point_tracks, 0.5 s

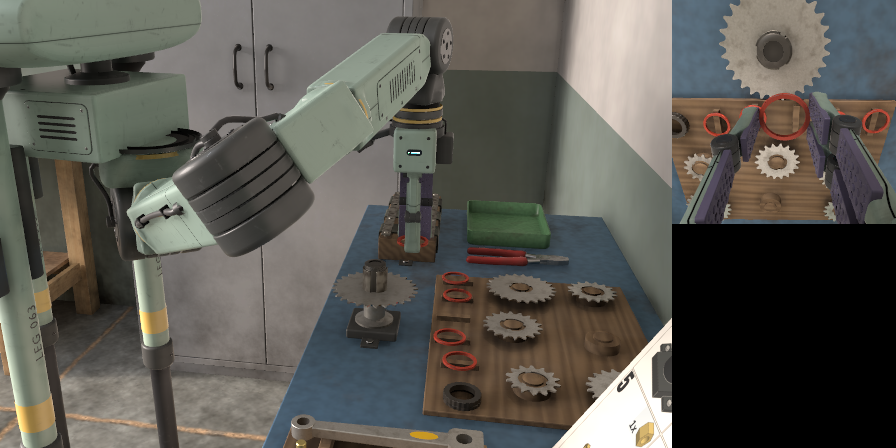R 105 11 922, 1 94 34, 17 -33 93, 40. Base. Camera 459, 0 -94 -34
0: (415.4, 144.2, 0.881)
1: (411.3, 239.2, 0.894)
2: (414.2, 223.8, 0.950)
base: (0.000, 0.000, 0.000)

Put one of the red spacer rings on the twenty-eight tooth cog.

0: (377.5, 158.7, 0.885)
1: (373.4, 252.3, 0.900)
2: (378.1, 237.4, 0.952)
